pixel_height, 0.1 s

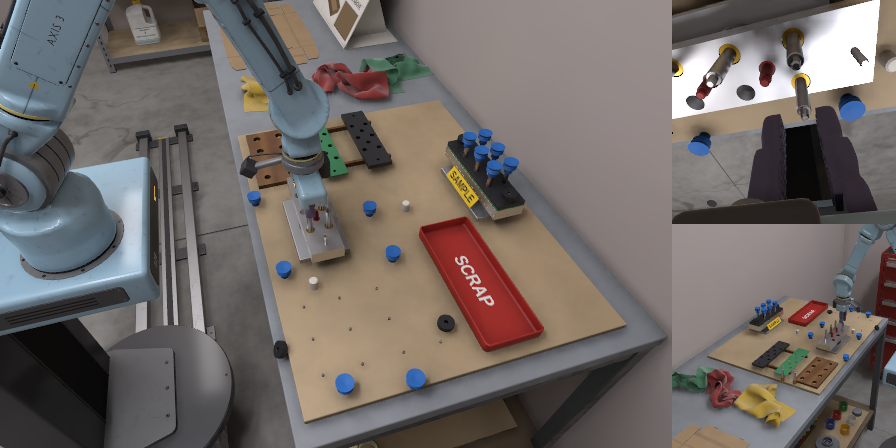R -63 558 582, 0 100 0, 27 0 -96, 21. Base. Camera 683, -1 73 69, 100 2 0

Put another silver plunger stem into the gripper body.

R301183135500500500500 B500500500
